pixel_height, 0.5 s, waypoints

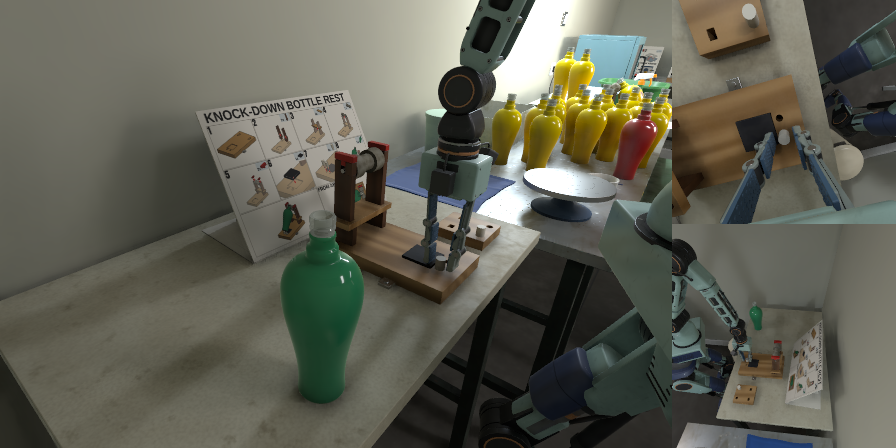R 195 364 617, 0 100 0, 77 -1 -64, 32. Base. Camera 420, 1 45 89, 100 -2 0

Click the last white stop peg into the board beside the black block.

R451234080500500501508 B500500500
